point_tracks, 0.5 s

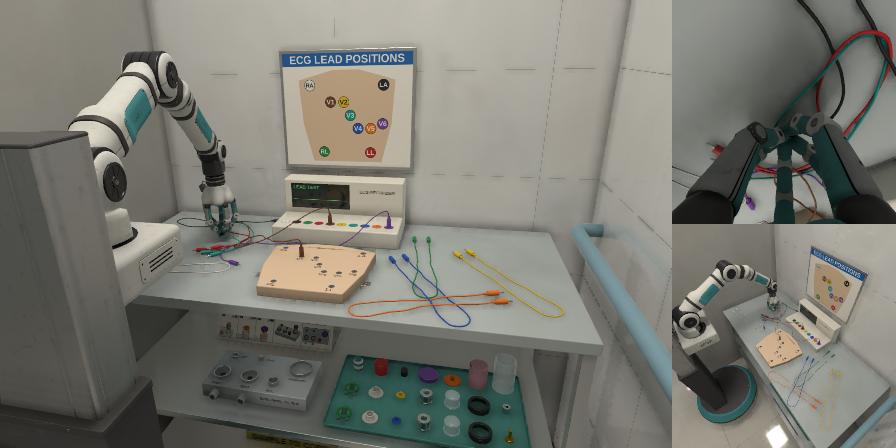R -371 15 1513, 3 94 35, 97 5 -22, 4, tips 0 -4 143, 12 -6 143, 6 15 144, -5 8 142, -12 -3 143. Base. Camera 570, -3 -94 -35
0: (216.0, 192.0, 1.471)
1: (217.1, 227.3, 1.515)
2: (223.8, 227.7, 1.510)
3: (0.000, -0.004, 0.143)
4: (0.012, -0.006, 0.143)
5: (0.006, 0.015, 0.144)
6: (-0.005, 0.008, 0.142)
7: (-0.012, -0.003, 0.143)
base: (0.000, 0.000, 0.000)

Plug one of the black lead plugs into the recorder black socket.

0: (209.2, 195.4, 1.482)
1: (211.6, 230.0, 1.529)
2: (215.9, 231.1, 1.519)
3: (0.000, 0.000, 0.141)
4: (0.006, -0.001, 0.139)
5: (0.004, 0.005, 0.139)
6: (-0.002, 0.003, 0.139)
7: (-0.005, -0.002, 0.139)
